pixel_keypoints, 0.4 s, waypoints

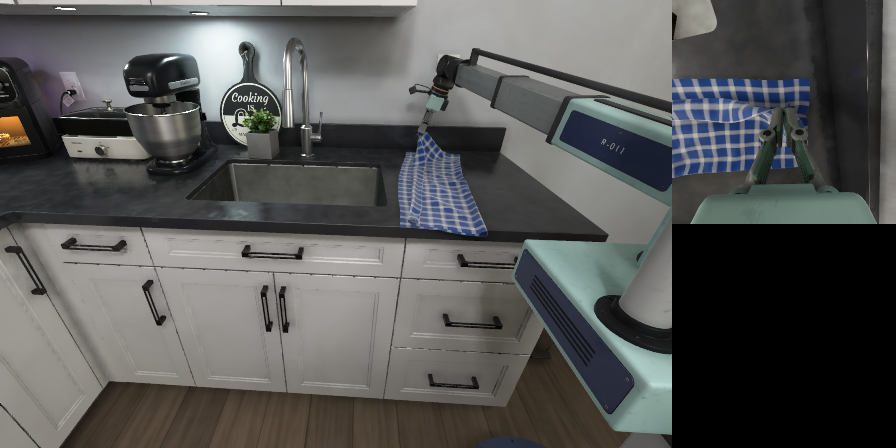R 337 -372 1224, -26 75 61, 24 -56 79, 3. Base. Camera 1314, 1 -87 -50

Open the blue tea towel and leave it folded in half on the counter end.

R583329537575377525576373533 B500500500
